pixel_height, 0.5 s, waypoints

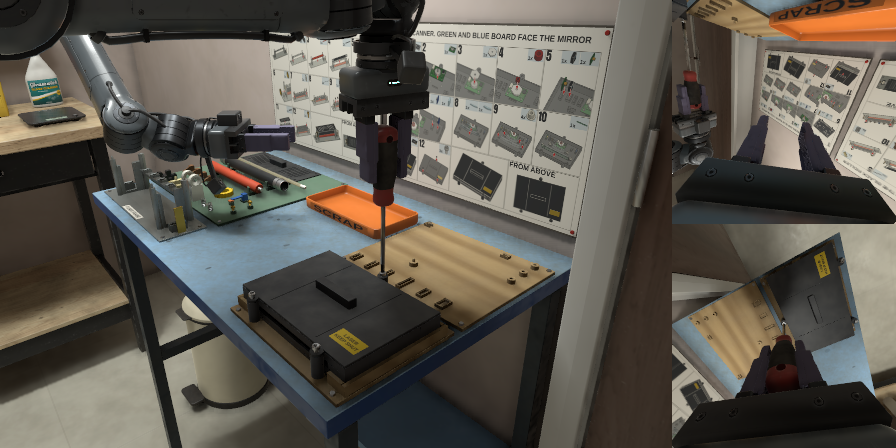R 52 198 597, 0 100 0, -92 0 -40, 32. L -96 223 861, 99 0 -12, 12 0 99, 44. Base. Camera 385, -1 41 91, 100 3 0

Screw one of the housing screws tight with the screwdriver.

R381169185500631500469 L284137162
